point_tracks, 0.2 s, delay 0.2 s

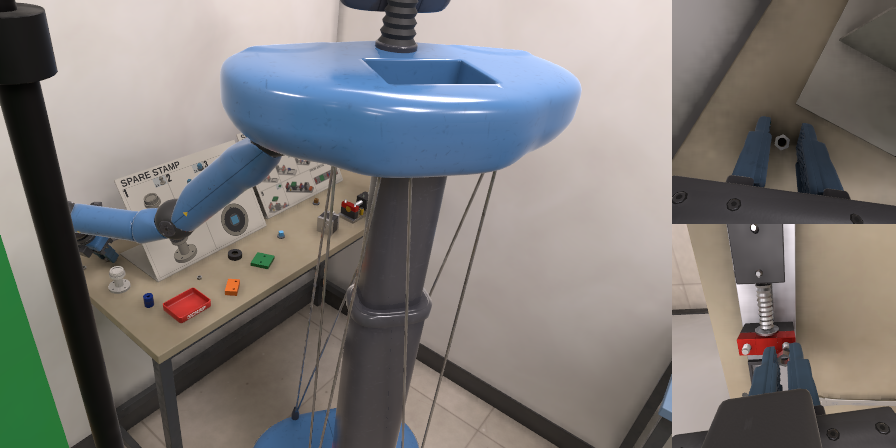R 154 -169 1888, -8 84 53, -85 -34 40, 12. L -664 91 1487, 11 50 86, 93 25 -27, 27. Base. Camera 1782, 8 -85 -53
0: (380.7, 147.4, 1.824)
1: (380.4, 178.6, 1.882)
2: (372.7, 176.0, 1.895)
10: (85.3, 234.7, 1.384)
11: (113.8, 256.5, 1.481)
12: (100.7, 252.2, 1.494)
base: (0.000, 0.000, 0.000)

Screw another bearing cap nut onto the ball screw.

0: (380.7, 147.4, 1.824)
1: (379.0, 178.1, 1.884)
2: (374.2, 176.5, 1.892)
10: (85.3, 234.7, 1.384)
11: (110.1, 255.3, 1.485)
12: (104.5, 253.5, 1.490)
